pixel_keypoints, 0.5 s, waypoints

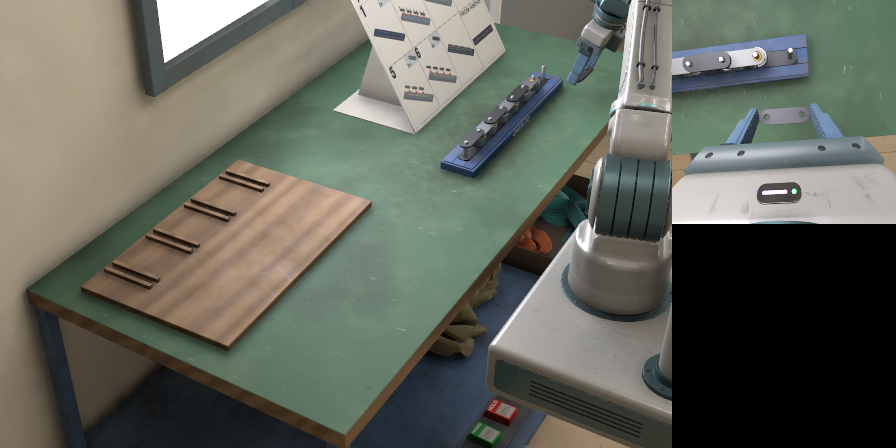R 496 -311 2120, -24 68 69, 56 -49 67, 74. Base. Camera 1058, -2 -82 -58

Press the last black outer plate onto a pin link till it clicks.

R777223504744306506761282502 B500500500
